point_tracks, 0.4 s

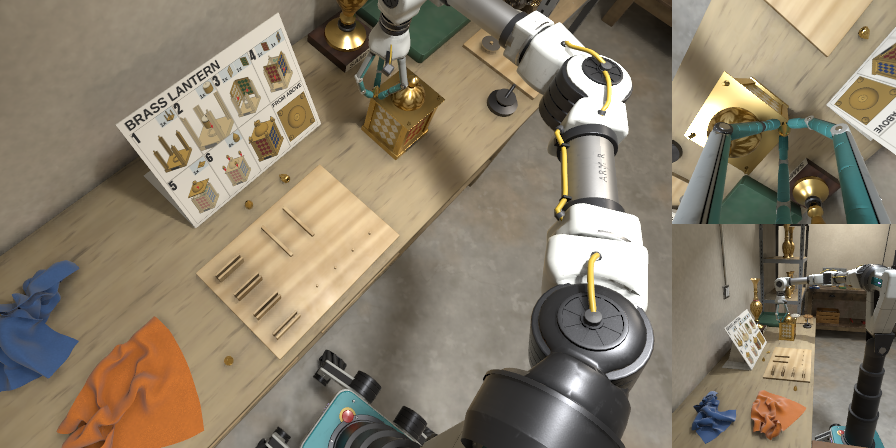R 94 -308 1068, -9 37 93, -81 -57 15, 15, tips 0 -13 199, 11 6 199, -14 7 200. Base. Camera 1808, 9 -37 -93
0: (384.8, 54.4, 0.957)
1: (381.3, 94.9, 1.066)
2: (369.0, 86.9, 1.071)
3: (0.000, -0.013, 0.199)
4: (0.011, 0.006, 0.199)
5: (-0.014, 0.007, 0.200)
base: (0.000, 0.000, 0.000)

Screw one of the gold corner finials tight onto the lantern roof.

0: (384.9, 54.5, 0.957)
1: (382.8, 95.5, 1.065)
2: (367.8, 86.6, 1.071)
3: (0.000, -0.017, 0.199)
4: (0.014, 0.009, 0.200)
5: (-0.017, 0.009, 0.200)
